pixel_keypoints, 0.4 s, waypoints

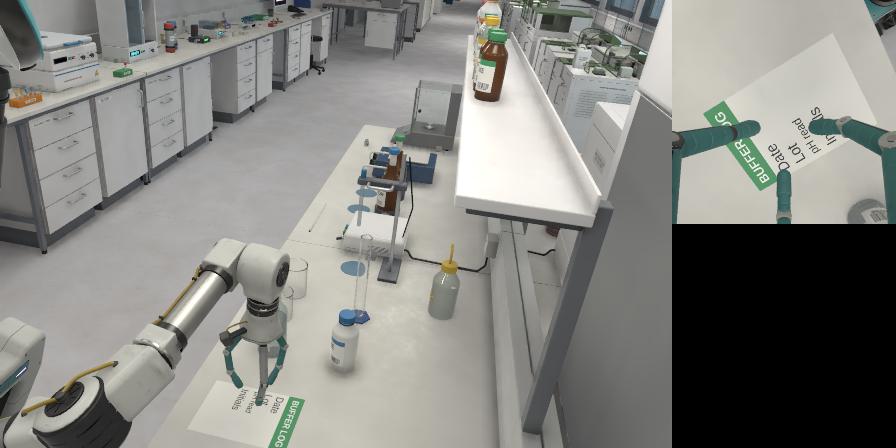R -163 336 1109, -12 88 46, -27 -47 84, 57, tips 0 -34 200, 31 18 200, -31 18 200. Base. Camera 890, 7 -89 -45

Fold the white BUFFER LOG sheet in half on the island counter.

R429687504429770510423738498t500501500i497498500m503499500 B500500500
